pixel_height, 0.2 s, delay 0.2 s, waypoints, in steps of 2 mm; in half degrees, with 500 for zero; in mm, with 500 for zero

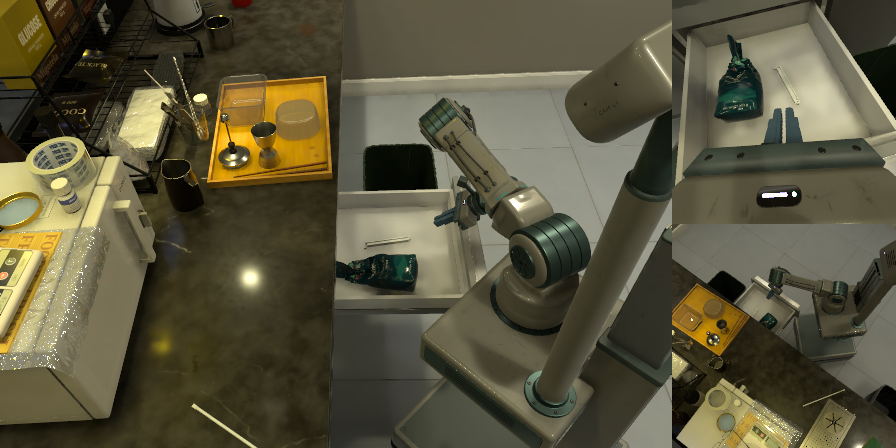R 225 1234 1124, -73 66 18, 23 0 97, 5. Camera 1830, -5 74 67, 100 6 0

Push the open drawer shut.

R456228296499509500495
